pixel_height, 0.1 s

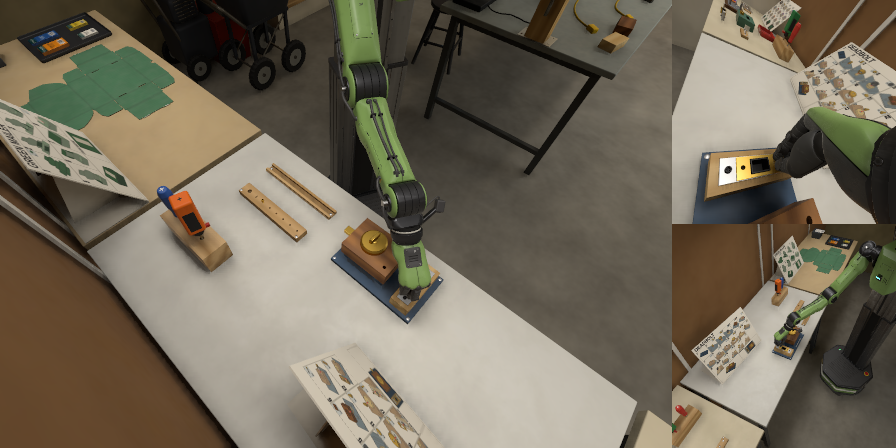R 176 733 304, 2 100 -2, 18 -2 -98, 0, tips 15 40 124, 24 49 125, 6 54 126, -10 40 62. Base. Camera 806, 0 84 54, 100 -1 0

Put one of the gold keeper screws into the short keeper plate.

R410286073t500503499i500499500m500497499r500500501 B500500500
